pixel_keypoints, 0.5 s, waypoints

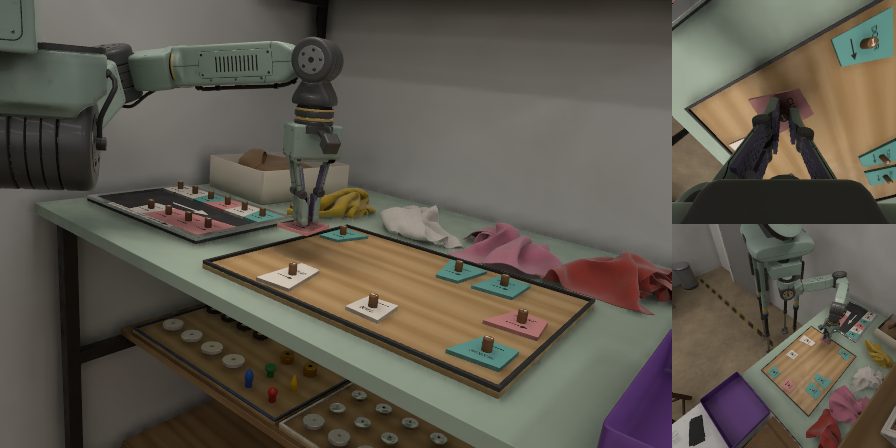R -48 -20 950, -8 96 26, 91 -4 42, 11. Base. Camera 319, 9 -96 -26

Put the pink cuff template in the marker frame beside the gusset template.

R381349602371446600385445597 B500500500
